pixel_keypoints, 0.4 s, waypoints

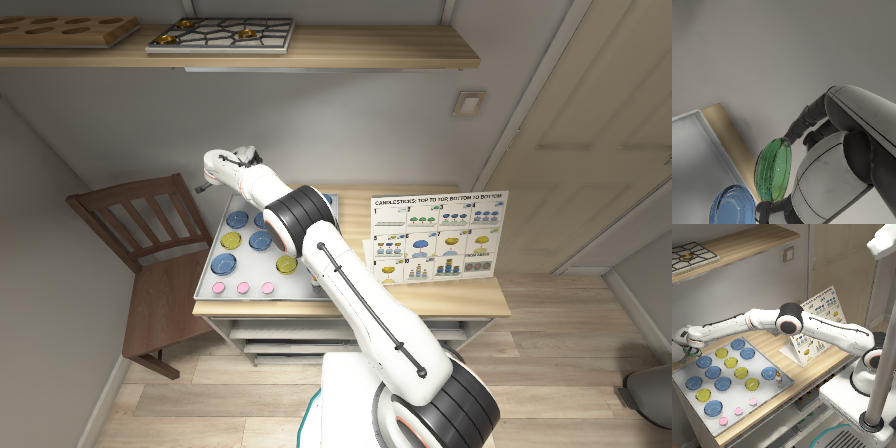R -316 -172 1037, 26 34 90, -34 -85 41, 57, tips 21 13 177, 22 119 178, 9 64 89, -14 61 79, -31 59 72. Base. Head 0 50. Camera 828, 0 -64 -77

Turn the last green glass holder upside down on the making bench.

R419393488430436488432416485t501513500i500487499m500500500r500500500l501500501 B500500500
